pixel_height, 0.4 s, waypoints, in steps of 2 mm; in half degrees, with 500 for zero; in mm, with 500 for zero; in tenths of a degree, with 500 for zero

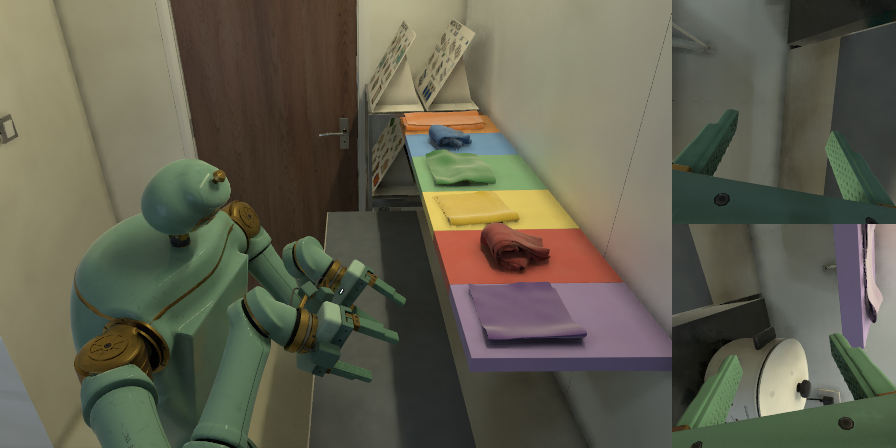R 48 581 596, 88 47 6, 47 -88 3, 80. L 86 660 799, 82 50 -29, -47 87 16, 80. Base. Camera 1767, -2 49 87, 100 3 0

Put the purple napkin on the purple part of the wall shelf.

done
